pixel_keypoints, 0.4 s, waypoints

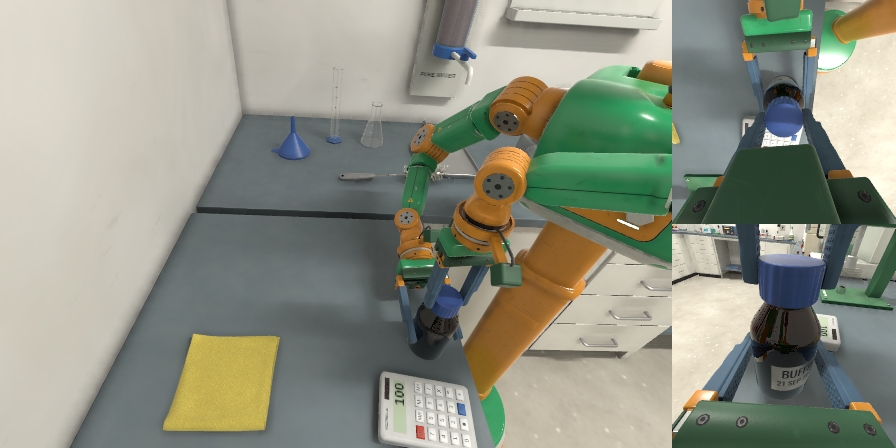R 171 192 560, 8 84 -54, -100 3 -9, 70. L 176 118 511, -5 76 65, 99 -4 12, 46. Camera 1416, 6 -75 -66

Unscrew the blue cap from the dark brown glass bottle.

R582568498618661497575665499 L633528501619586539595630465
